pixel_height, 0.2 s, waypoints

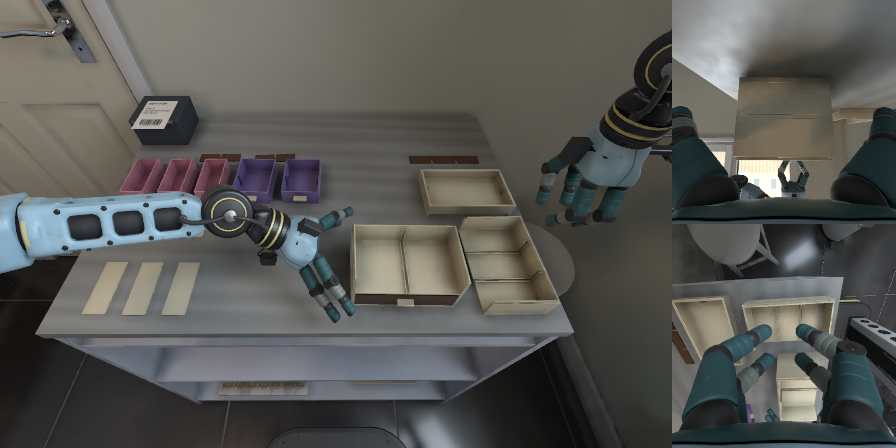R 336 367 308, -1 100 0, -4 0 -100, 24, tips 19 -20 131, 19 20 131, -19 20 131, -19 -20 131. L 21 476 279, 78 62 -1, 1 0 100, 112, tips 19 92 115, 19 -93 114, -19 -94 113, -19 93 114. Base. Head 0 53. Camera 534, 0 80 60, 100 0 0

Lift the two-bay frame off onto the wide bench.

R560207167t500499500i500501499m500500500r500500500 L351262055500500500500t500503498i500499499m500500500r500501500 B500500500
